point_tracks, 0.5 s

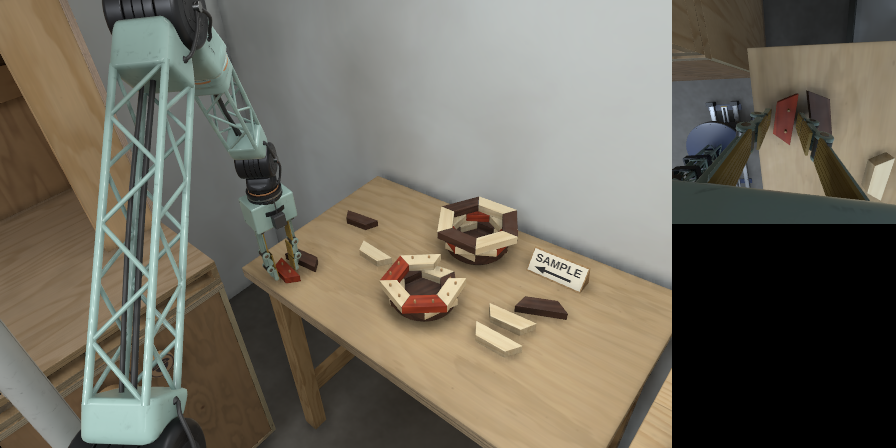R -147 117 1370, 13 79 59, 82 -42 39, 51. Base. Camera 927, -13 -79 -60
0: (273.8, 231.1, 1.298)
1: (271.5, 270.5, 1.356)
2: (293.2, 258.9, 1.383)
base: (0.000, 0.000, 0.000)

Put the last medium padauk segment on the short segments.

0: (274.2, 232.9, 1.301)
1: (275.5, 270.2, 1.364)
2: (290.1, 262.3, 1.382)
